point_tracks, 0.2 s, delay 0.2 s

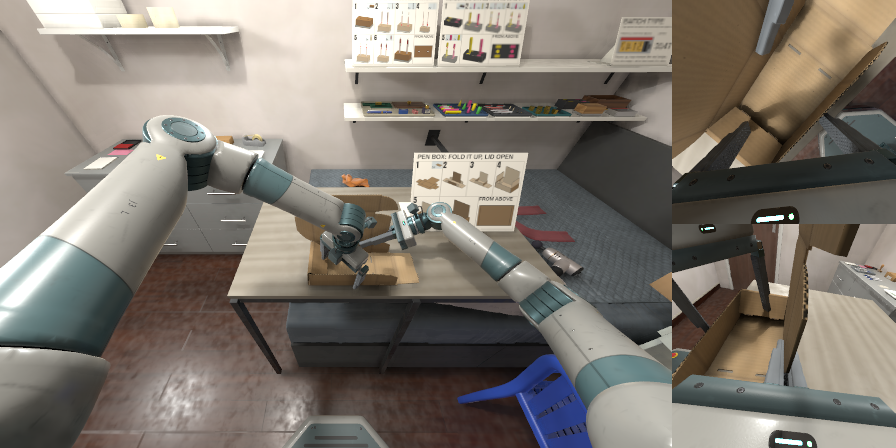R 96 65 781, -88 35 33, 0 -69 72, 3. L 14 147 717, -6 58 82, 72 59 -37, 128. Base. Head 0 43. Camera 639, 0 -73 -68
0: (395.7, 230.2, 0.741)
1: (362.7, 244.3, 0.773)
2: (362.2, 239.3, 0.789)
10: (342.6, 251.0, 0.619)
11: (356.7, 284.9, 0.690)
12: (323.2, 253.9, 0.744)
base: (0.000, 0.000, 0.000)
head: (0.001, 0.749)

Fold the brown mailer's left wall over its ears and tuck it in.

0: (395.3, 231.3, 0.746)
1: (362.4, 244.9, 0.777)
2: (361.9, 240.6, 0.792)
10: (340.1, 246.3, 0.653)
11: (351.2, 285.6, 0.701)
12: (317.7, 257.5, 0.762)
head: (0.000, 0.750)
